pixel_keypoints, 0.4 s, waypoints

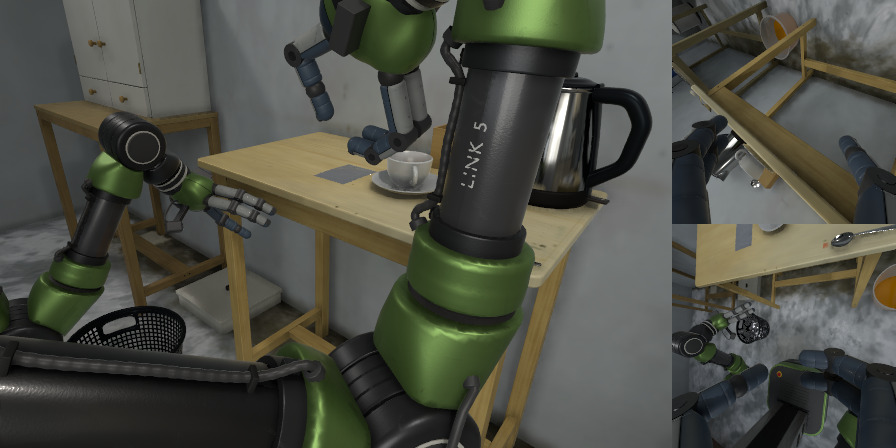R 6 -85 388, -21 56 80, 77 60 -22, 29, tips 0 -24 130, 12 22 130, -12 22 130. L -148 1 742, 83 48 29, -44 24 87, 121, tips 0 70 145, 12 -69 147, -12 -69 147. Camera 1030, 2 -91 -42

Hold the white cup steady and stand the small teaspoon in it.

R628254715583381680613427646t500500500i500500501m500500501 L374350466437411457437400431t500500501i500500500m500500500
